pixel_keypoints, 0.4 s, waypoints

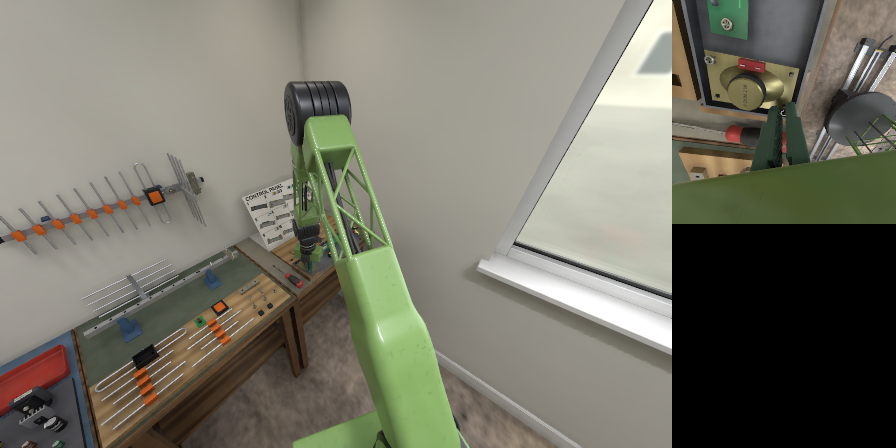R -116 212 1005, 0 83 56, 97 14 -22, 7. Base. Camera 760, 0 -83 -56

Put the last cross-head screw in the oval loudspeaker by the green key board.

R471540503472569501475570504 B500500500
